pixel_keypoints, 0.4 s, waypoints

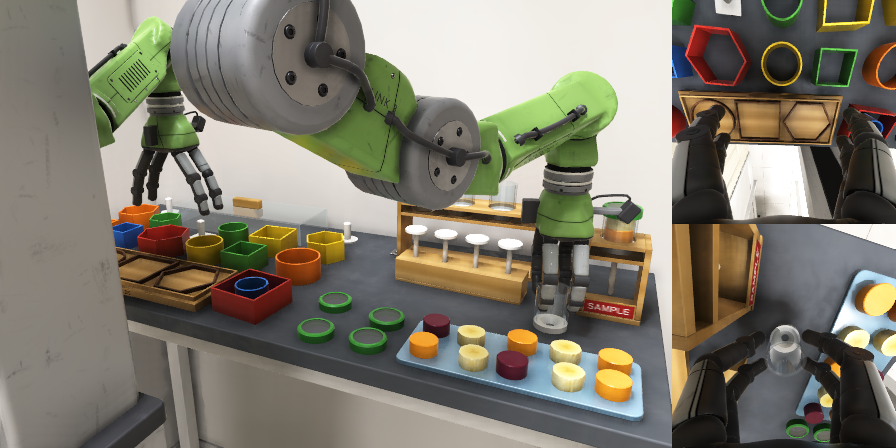R 305 97 755, 2 95 31, -20 31 -93, 39, tips 18 -27 147, 18 28 146, -18 28 147, -18 -28 147. L -277 -41 941, 2 95 31, 90 12 -43, 126, tips 18 74 147, 18 -74 147, -18 -74 147, -18 74 147. Base. Camera 387, -2 -95 -31

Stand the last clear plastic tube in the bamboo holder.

R725479500713592492719613509t500508500i500492500m500492500r500508500 L333360500 B500500500
